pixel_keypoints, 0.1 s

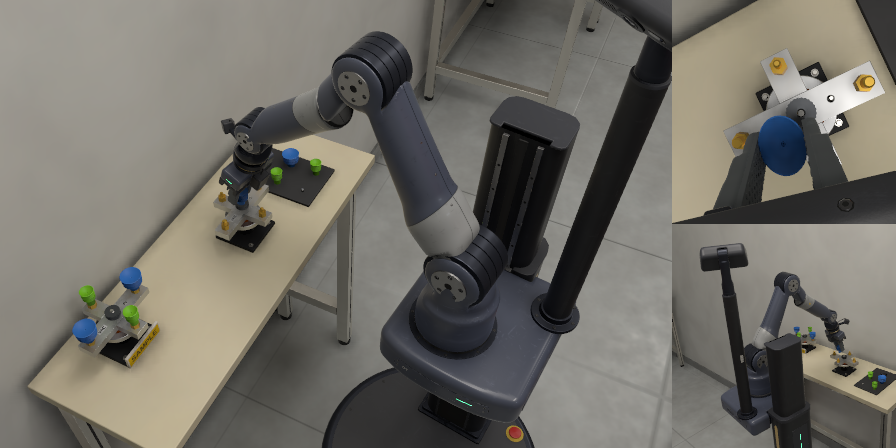R -205 -65 1492, -27 48 83, 59 -60 54, 31. Base. Camera 2062, 0 -67 -74

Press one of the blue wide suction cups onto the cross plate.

R399420487383478487396458486 B500500500
